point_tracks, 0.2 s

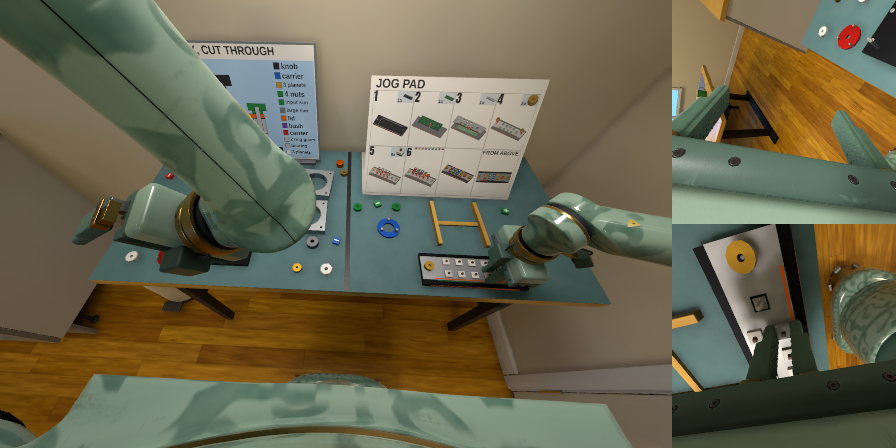R 348 114 542, -2 55 83, -6 83 -55, 14. L -232 29 300, -85 24 47, 53 32 78, 110. Base. Camera 1312, 0 -56 -83
0: (525.4, 248.7, 0.442)
1: (487.2, 266.3, 0.551)
2: (491.7, 280.8, 0.532)
10: (206.4, 223.6, 0.243)
11: (200.0, 257.3, 0.351)
12: (78.3, 231.0, 0.249)
base: (0.000, 0.000, 0.000)

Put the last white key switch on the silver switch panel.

0: (521.8, 251.2, 0.451)
1: (485.7, 270.9, 0.556)
2: (488.3, 279.3, 0.545)
10: (207.0, 223.3, 0.244)
11: (200.4, 257.1, 0.352)
12: (79.1, 230.6, 0.250)
